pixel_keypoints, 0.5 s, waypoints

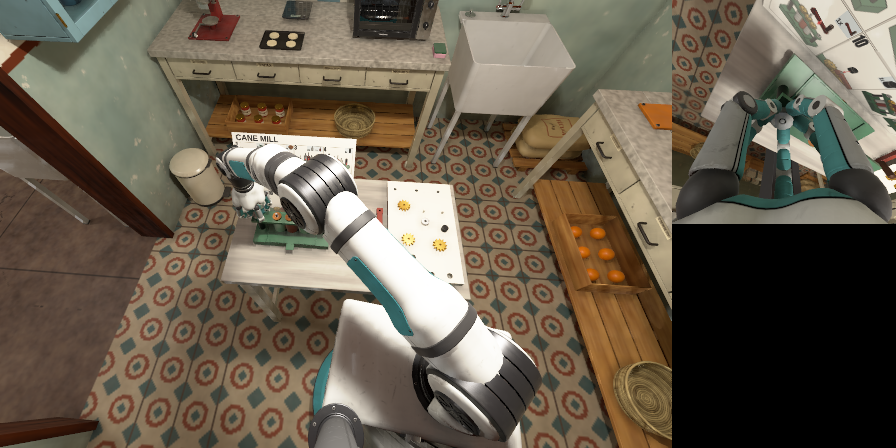R -269 -39 968, 0 49 87, 94 29 -16, 23, tips 0 -18 145, 16 -4 145, 11 14 145, -14 18 147, -9 -18 142. Base. Camera 925, 0 -50 -87

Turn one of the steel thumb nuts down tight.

R410451497412479498427486496t500495501i505496501m505502500r501502499l487510504 B500499500
